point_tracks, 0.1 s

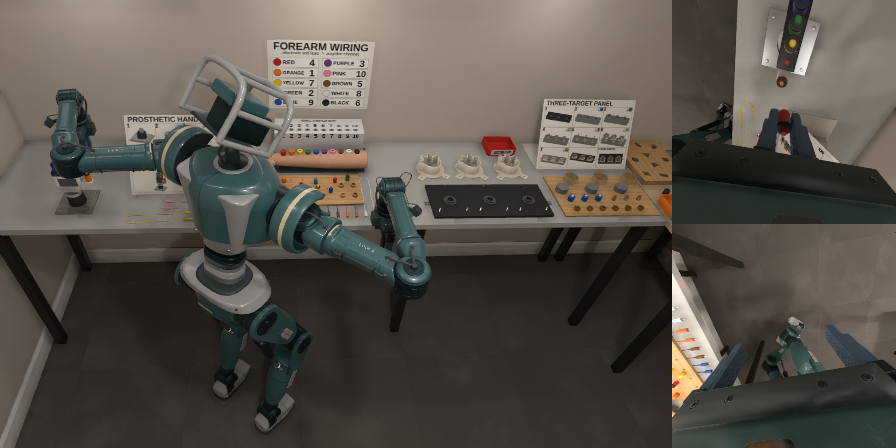R 143 48 1522, -6 71 70, 15 70 -69, 110. L -862 -251 1721, -6 71 70, -9 -71 70, 17. Base. Camera 2120, 6 -71 -71
0: (386.5, 210.3, 1.438)
1: (376.8, 223.7, 1.567)
2: (386.0, 254.3, 1.477)
10: (77.0, 121.7, 1.637)
11: (89.2, 147.8, 1.734)
12: (86.4, 154.2, 1.708)
base: (0.000, 0.000, 0.000)

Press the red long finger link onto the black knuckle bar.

0: (386.6, 210.2, 1.437)
1: (376.8, 223.5, 1.567)
2: (386.0, 254.2, 1.477)
10: (64.6, 123.5, 1.629)
11: (76.6, 151.1, 1.721)
12: (75.0, 154.7, 1.707)
